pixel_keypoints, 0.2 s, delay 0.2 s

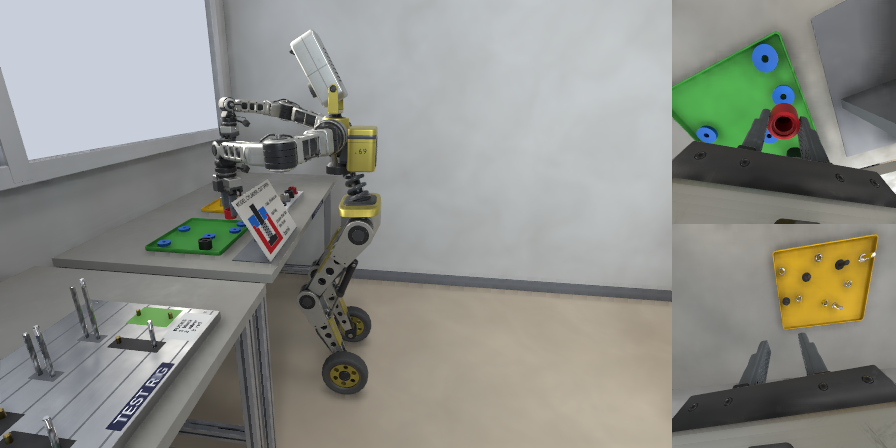R -472 -324 1577, -1 94 34, -5 34 -94, 40. L -361 -44 1182, 0 94 34, 71 24 -66, 39. Base. Camera 449, 0 -94 -34

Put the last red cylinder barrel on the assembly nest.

R394352500398391500394394500 L401420567407471568400466562
